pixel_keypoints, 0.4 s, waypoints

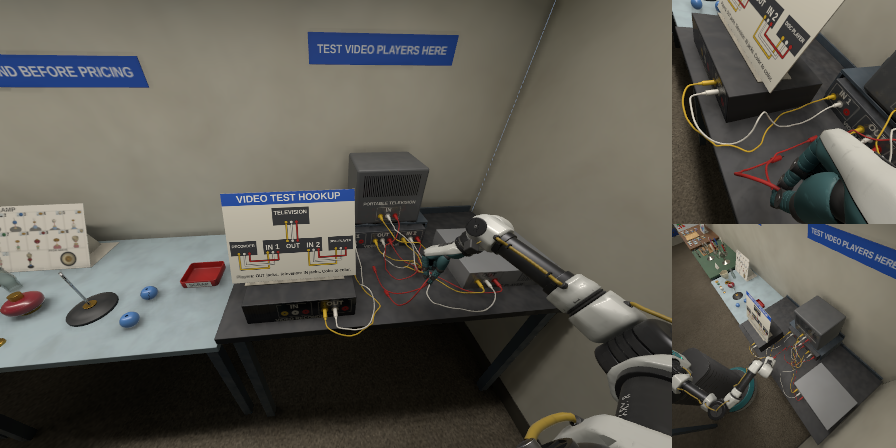R 282 168 677, -12 93 34, -72 -32 62, 0, tips 15 44 125, 17 50 125, 7 45 63, -10 43 56, -22 42 51. Base. Head -21 32. Camera 688, 1 -83 -56

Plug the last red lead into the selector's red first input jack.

R608547507606605480598602482t503520492i504482492m500500500r500500500l500500500
